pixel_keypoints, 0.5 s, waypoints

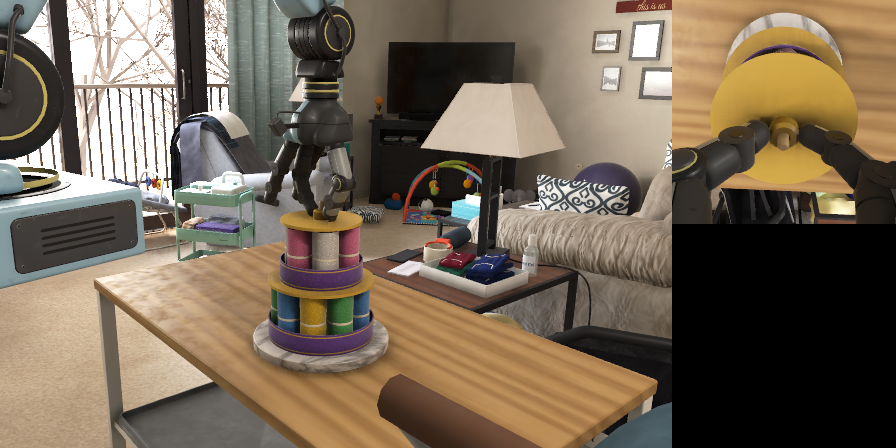R -26 -32 1041, -1 97 24, -64 -19 74, 24, tips 0 -25 175, 30 107 170, 0 22 178, -30 107 170. Camera 473, 1 -97 -24

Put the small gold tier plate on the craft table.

R484355497490465503479460492t500504499i500499501m500495499r500500500
